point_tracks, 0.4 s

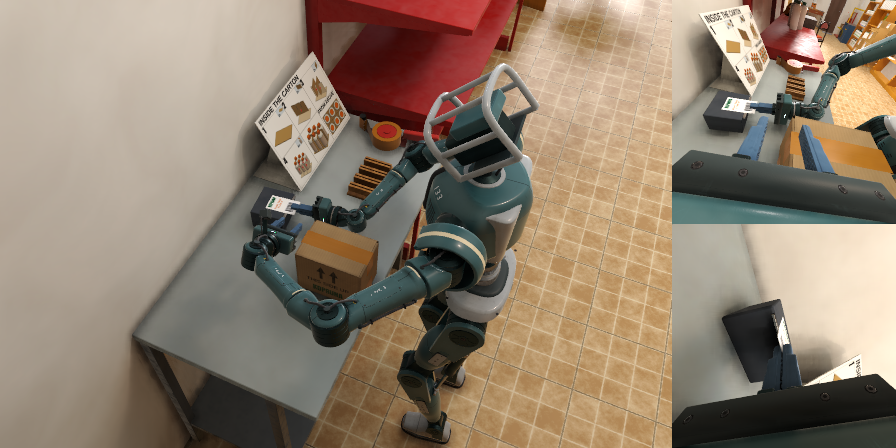R -132 -52 1965, -94 -20 26, -7 -64 -76, 0. L -129 2 1707, 37 -38 85, 91 31 -26, 44. Base. Camera 2432, -1 -63 -78
0: (329.1, 214.3, 1.934)
1: (294.7, 208.9, 1.973)
2: (293.9, 204.8, 1.957)
10: (269.4, 241.0, 1.605)
11: (299.4, 227.4, 1.698)
12: (279.1, 220.4, 1.715)
base: (0.000, 0.000, 0.000)

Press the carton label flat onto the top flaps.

0: (329.0, 213.6, 1.931)
1: (294.7, 208.9, 1.973)
2: (293.8, 204.7, 1.957)
10: (269.3, 241.0, 1.605)
11: (299.3, 227.4, 1.698)
12: (279.0, 220.4, 1.715)
